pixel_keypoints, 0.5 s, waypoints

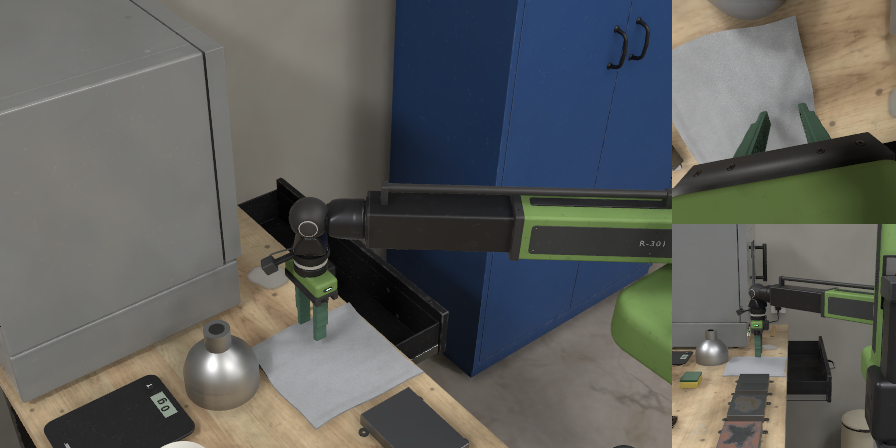R -46 194 1727, 0 80 60, -56 -49 66, 45. Camera 2121, 0 -80 -59

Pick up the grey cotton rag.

R474587505484672505466643505
